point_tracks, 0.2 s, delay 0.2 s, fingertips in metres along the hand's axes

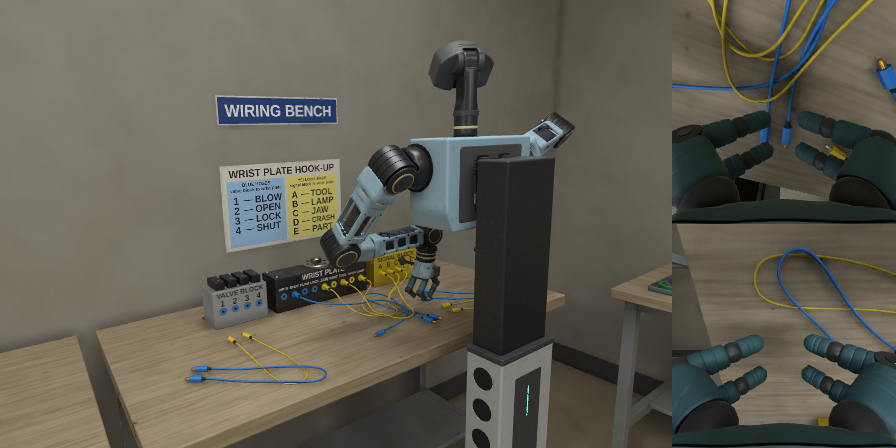R 568 133 1649, 7 99 12, -83 13 -55, 34, tips 19 -25 110, 19 25 109, -19 26 110, -19 -25 109. L 270 240 1442, -5 97 24, 60 -17 78, 22, tips 19 19 109, 19 -19 109, -19 -18 109, -19 19 109. Base. Camera 574, -3 -98 -19
0: (491.0, 226.9, 1.634)
1: (496.8, 258.4, 1.664)
2: (487.3, 261.0, 1.634)
3 thumb: (0.019, -0.025, 0.110)
4 index: (0.019, 0.025, 0.109)
5 middle: (-0.019, 0.026, 0.110)
6 ring: (-0.019, -0.025, 0.109)
10: (423.9, 263.1, 1.413)
11: (423.3, 297.1, 1.458)
12: (417.3, 301.0, 1.425)
13 thumb: (0.019, 0.019, 0.109)
14 index: (0.019, -0.019, 0.109)
15 middle: (-0.019, -0.018, 0.109)
16 ring: (-0.019, 0.019, 0.109)
base: (0.000, 0.000, 0.000)

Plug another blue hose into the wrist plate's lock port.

0: (491.0, 226.9, 1.634)
1: (496.8, 258.4, 1.663)
2: (487.3, 261.0, 1.633)
3 thumb: (0.019, -0.026, 0.110)
4 index: (0.019, 0.026, 0.110)
6 ring: (-0.019, -0.026, 0.109)
10: (429.0, 275.2, 1.419)
11: (429.6, 308.9, 1.463)
12: (422.4, 312.7, 1.433)
13 thumb: (0.019, 0.019, 0.108)
